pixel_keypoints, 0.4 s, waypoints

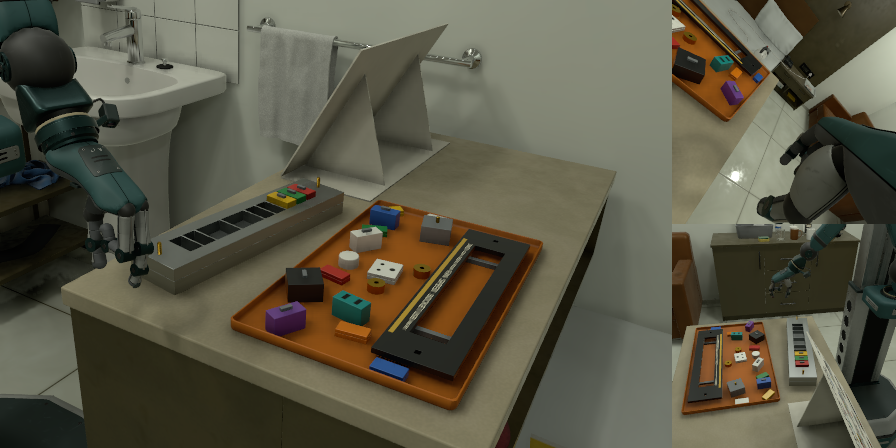R -245 47 748, -9 94 33, 80 27 -54, 30, tips 15 16 124, 15 78 125, 6 44 74. Base. Camera 475, 6 -90 -43

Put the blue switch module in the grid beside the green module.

R398375610385500621421519624t500493500i500505500m500500500 B500500500
